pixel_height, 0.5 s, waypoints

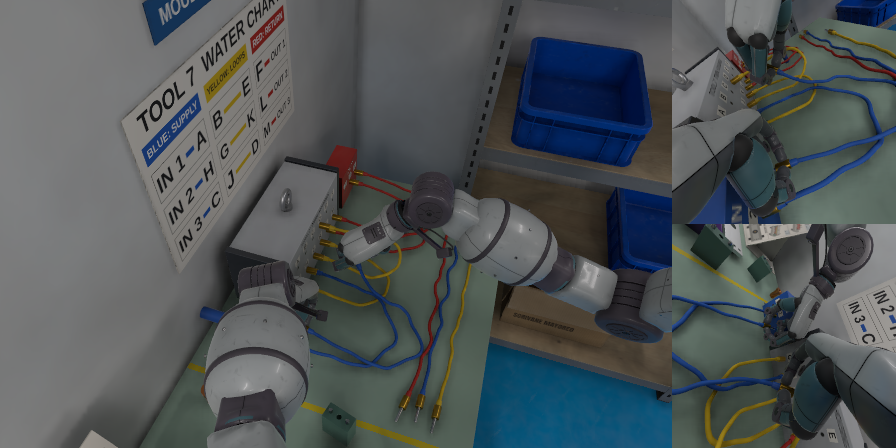R 36 854 695, -19 89 42, -91 0 -41, 1, tips 27 42 133, 29 70 135, 9 56 78. L -79 927 563, -5 98 -17, -27 -18 -95, 0, tips 26 -42 133, 29 -70 136, 8 -56 78. Base. Camera 961, 0 73 68, 100 0 0

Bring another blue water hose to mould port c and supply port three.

R353257106500500500499t501513493i501487492m500500500 L300328036496497505499t501485492i501515491m500500500 B500500500
